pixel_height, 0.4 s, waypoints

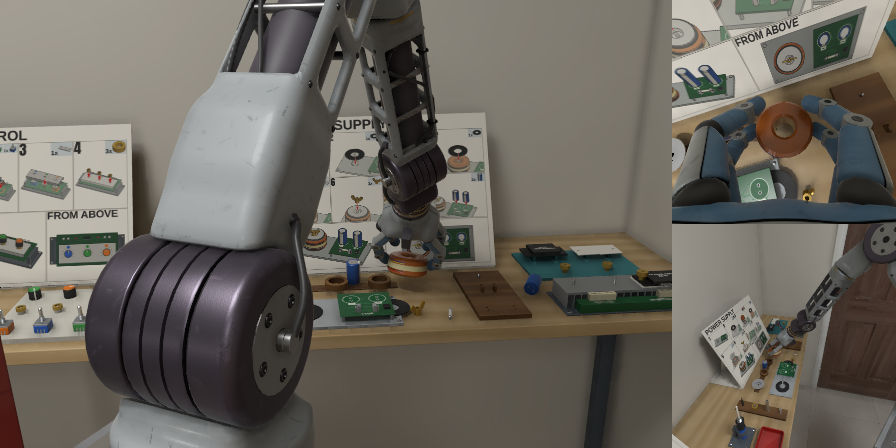R 121 407 1049, 7 76 64, 97 9 -21, 39, tips 18 -28 147, 18 27 147, -18 39 148, -18 -38 148. Base. Camera 476, -1 32 95, 100 2 0

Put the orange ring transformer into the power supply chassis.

R391251077486512503501t500500500i500501500m500456484r500544484 B500500500
